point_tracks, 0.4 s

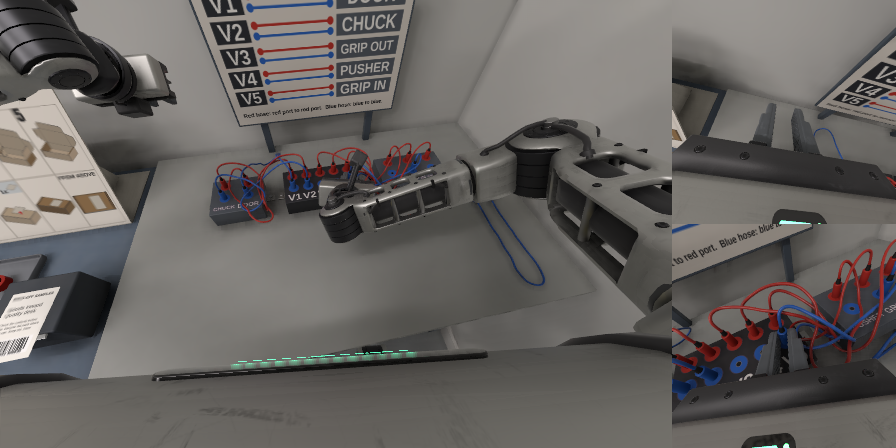R 34 -114 550, 12 -52 85, 99 9 -9, 12. L -330 -236 421, -18 -28 94, 97 -20 12, 23. Base. Head -3 57. Camera 465, 0 -54 -84
0: (344.9, 197.2, 0.448)
1: (342.6, 176.2, 0.551)
2: (355.5, 177.2, 0.549)
10: (110.4, 75.6, 0.308)
11: (171.6, 96.1, 0.424)
12: (147.3, 98.9, 0.419)
base: (0.000, 0.000, 0.000)
head: (-0.059, 1.001)

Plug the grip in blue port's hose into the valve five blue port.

0: (345.3, 196.8, 0.446)
1: (344.9, 176.1, 0.548)
2: (353.3, 176.7, 0.547)
10: (110.6, 75.3, 0.308)
11: (171.7, 95.9, 0.424)
12: (147.4, 98.7, 0.419)
head: (-0.057, 0.998)
